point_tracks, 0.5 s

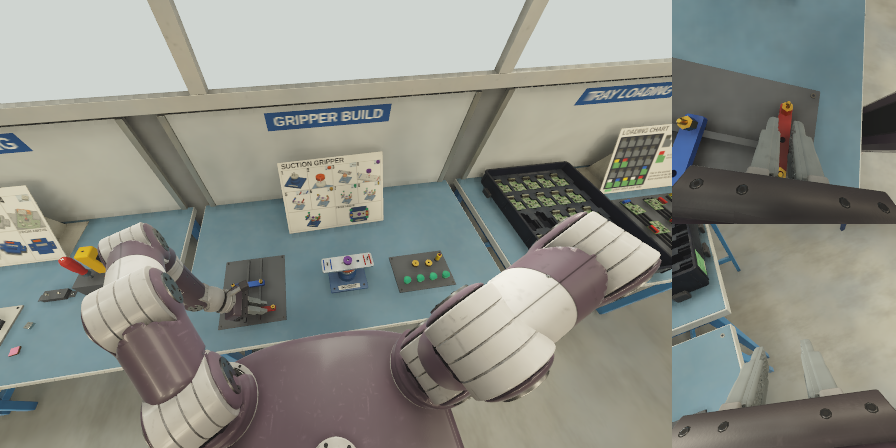R 492 287 653, 67 49 57, -7 79 -60, 39. L -253 286 857, 61 37 70, 20 79 -58, 15. Base. Camera 893, 0 -60 -80
0: (511.5, 321.1, 0.585)
1: (519.6, 321.7, 0.671)
2: (528.4, 345.7, 0.636)
10: (229.1, 301.3, 0.773)
11: (261.1, 311.7, 0.847)
12: (260.8, 301.6, 0.868)
base: (0.000, 0.000, 0.000)

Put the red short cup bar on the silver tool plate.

0: (511.5, 321.1, 0.585)
1: (519.5, 321.7, 0.671)
2: (528.3, 345.6, 0.635)
10: (224.2, 295.5, 0.736)
11: (257.9, 304.6, 0.815)
12: (257.8, 298.5, 0.827)
